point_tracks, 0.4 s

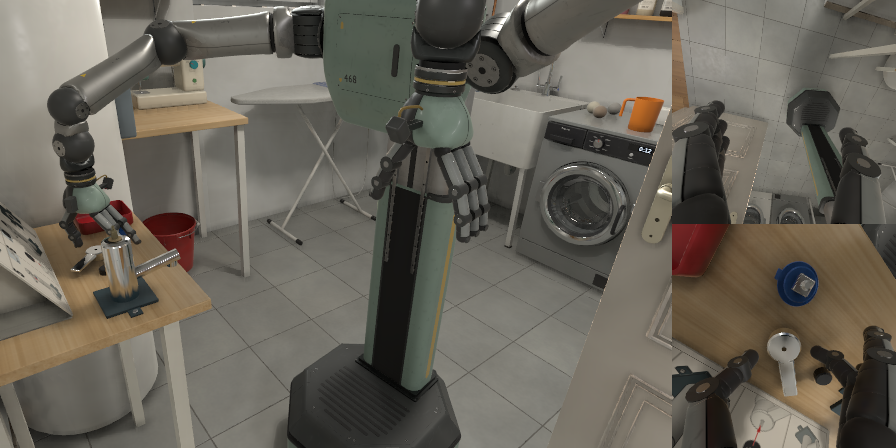R -558 43 1067, -5 90 44, 99 8 -7, 60, tips 0 -39 145, 23 91 139, 0 39 147, -23 91 138. L 114 -24 608, -4 90 44, -73 -33 60, 126, tips 0 76 145, 23 -74 147, 0 -74 147, -23 -74 147. Base. Camera 573, 5 -90 -44
0: (83.2, 193.4, 1.014)
1: (76.6, 240.0, 1.069)
2: (109.8, 243.0, 1.064)
3: (0.000, -0.039, 0.145)
4: (0.023, 0.091, 0.139)
5: (0.000, 0.039, 0.147)
6: (-0.023, 0.091, 0.138)
10: (434.0, 113.2, 0.555)
11: (377.9, 188.6, 0.652)
12: (471.6, 222.9, 0.564)
13: (0.000, 0.076, 0.145)
14: (0.023, -0.074, 0.147)
15: (0.000, -0.074, 0.147)
16: (-0.023, -0.074, 0.147)
base: (0.000, 0.000, 0.000)

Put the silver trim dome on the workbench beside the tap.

0: (84.1, 169.6, 0.944)
1: (73.6, 221.6, 0.995)
2: (115.7, 223.1, 0.998)
3: (0.000, -0.044, 0.145)
4: (0.023, 0.102, 0.130)
5: (0.000, 0.042, 0.147)
6: (-0.023, 0.101, 0.130)
10: (434.0, 113.1, 0.555)
11: (377.9, 188.3, 0.652)
12: (471.5, 222.7, 0.565)
